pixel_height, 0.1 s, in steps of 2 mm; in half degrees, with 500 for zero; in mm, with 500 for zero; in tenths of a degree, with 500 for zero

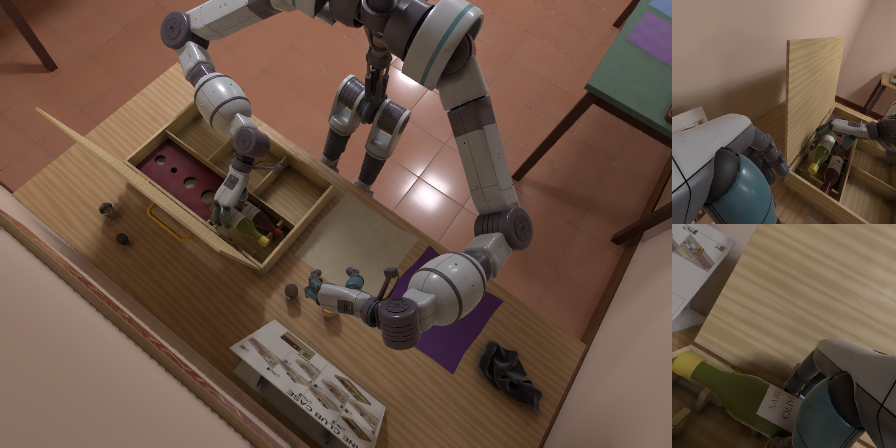R -229 1276 564, -11 95 -29, -55 -30 -78, 32, tips 22 29 152, 30 82 154, 6 81 154. L 79 1053 320, -2 74 68, 98 -11 15, 60, tips 21 -18 153, 30 -98 154, 6 -98 155. Base. Camera 2197, 7 91 40, 100 -8 0

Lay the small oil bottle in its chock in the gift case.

R230218459498499499485t503534489i500476492m500488495 L333274572500500500499t500500500i500500500m500500500 B500500500
